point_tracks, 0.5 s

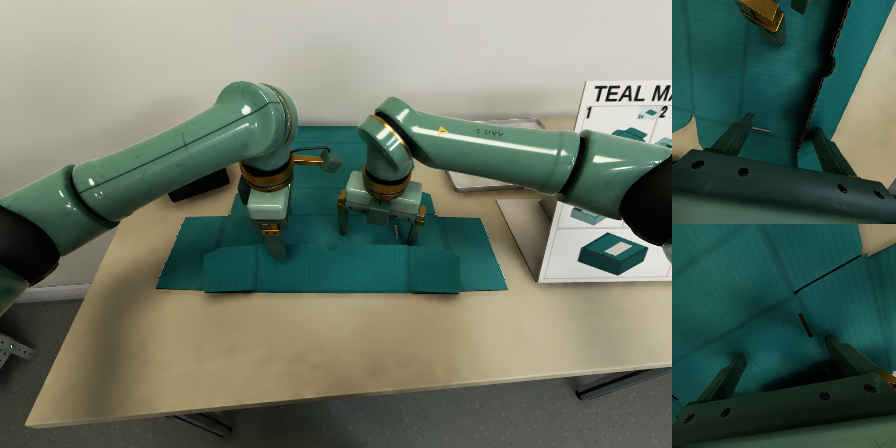R 73 19 558, 0 64 77, 97 20 -17, 110. L -90 9 518, 0 61 79, -1 79 -61, 81. Base. Head 0 50. Camera 454, 0 -64 -77
0: (383.6, 184.5, 0.466)
1: (340.6, 226.3, 0.569)
2: (411.9, 241.2, 0.547)
10: (269.4, 175.7, 0.423)
11: (277.5, 254.0, 0.487)
12: (284.4, 205.6, 0.549)
base: (0.000, 0.000, 0.000)
head: (0.001, 0.873)

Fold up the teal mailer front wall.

0: (383.0, 189.1, 0.475)
1: (341.0, 229.8, 0.577)
2: (411.2, 244.5, 0.555)
10: (271.2, 180.3, 0.435)
11: (279.2, 255.1, 0.501)
12: (285.4, 207.5, 0.561)
